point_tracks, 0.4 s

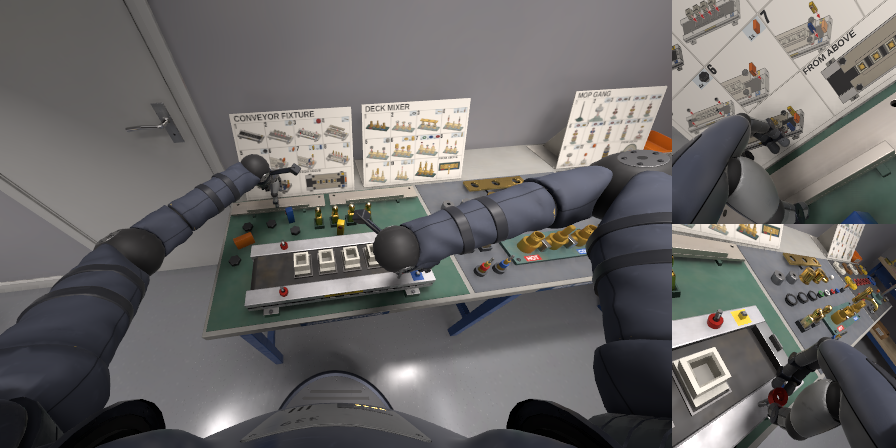R 167 105 550, -1 64 77, 79 -47 39, 15, tips 15 31 124, 24 60 125, 6 61 125, -10 43 55, -22 41 51. L -209 -99 798, 0 64 77, 14 76 -64, 66, tips 15 -6 124, 24 -88 125, 6 -88 125, -10 -40 66, -22 -39 59. Base. Head 0 50. Camera 605, 0 -64 -77
0: (417.2, 237.2, 0.457)
1: (398.2, 269.9, 0.543)
2: (407.8, 262.2, 0.557)
3: (0.015, 0.031, 0.124)
4: (0.024, 0.060, 0.125)
5: (0.006, 0.061, 0.125)
6: (-0.010, 0.043, 0.055)
7: (-0.022, 0.041, 0.051)
10: (268.7, 167.1, 0.706)
11: (275.9, 203.7, 0.771)
12: (276.7, 187.2, 0.825)
13: (0.015, -0.006, 0.124)
14: (0.024, -0.088, 0.125)
15: (0.006, -0.088, 0.125)
16: (-0.010, -0.040, 0.066)
17: (-0.022, -0.039, 0.059)
base: (0.000, 0.000, 0.000)
head: (0.000, 0.874)

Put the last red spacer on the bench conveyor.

0: (416.1, 237.9, 0.459)
1: (399.8, 268.7, 0.548)
2: (405.4, 264.1, 0.556)
3: (0.016, 0.042, 0.121)
4: (0.023, 0.056, 0.124)
5: (0.006, 0.055, 0.123)
6: (-0.010, 0.044, 0.055)
7: (-0.021, 0.041, 0.051)
10: (268.5, 167.1, 0.706)
11: (275.8, 203.7, 0.771)
12: (276.5, 187.2, 0.825)
13: (0.015, -0.007, 0.124)
14: (0.024, -0.087, 0.125)
